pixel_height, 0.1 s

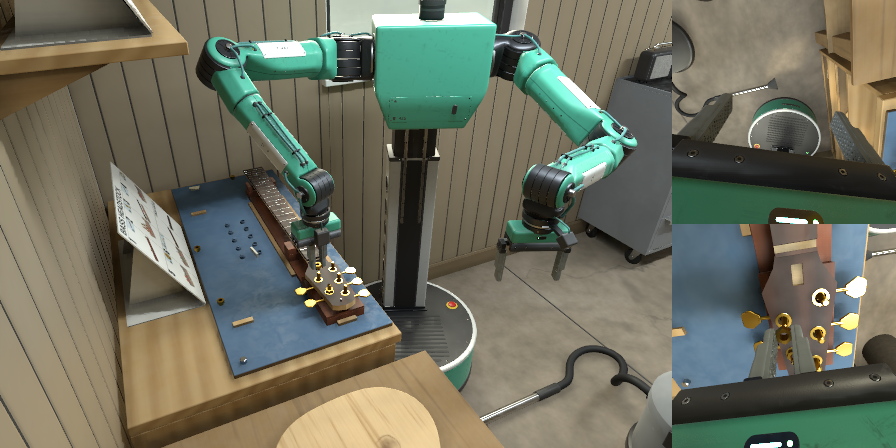R -59 713 980, 0 100 0, 90 0 44, 16. L 391 636 820, 0 100 0, -100 0 0, 110. Base. Camera 833, -1 52 85, 100 2 0

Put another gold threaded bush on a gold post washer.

R317263116500490500484 L526273197500500500500 B500500500
